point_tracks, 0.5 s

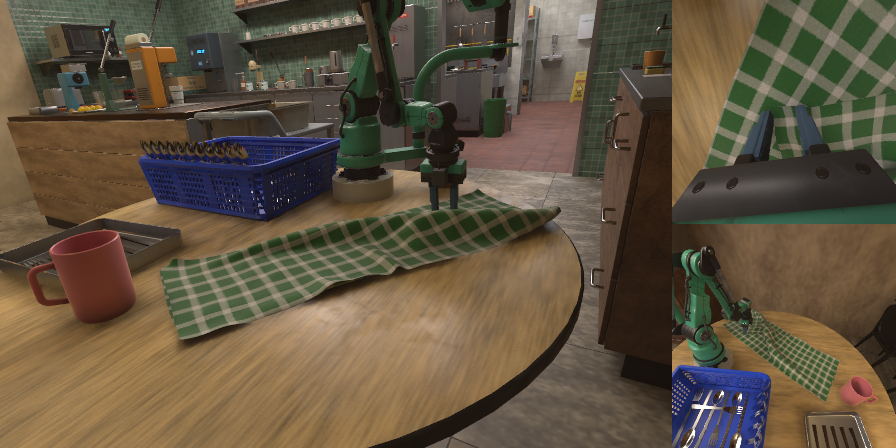R 211 -33 764, 16 87 47, 88 10 -47, 25. Camera 278, -8 -93 -36
0: (441.7, 147.1, 0.708)
1: (432.0, 205.4, 0.774)
2: (455.2, 207.2, 0.753)

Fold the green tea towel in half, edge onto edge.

0: (442.6, 147.5, 0.708)
1: (437.3, 206.3, 0.770)
2: (451.1, 207.4, 0.757)
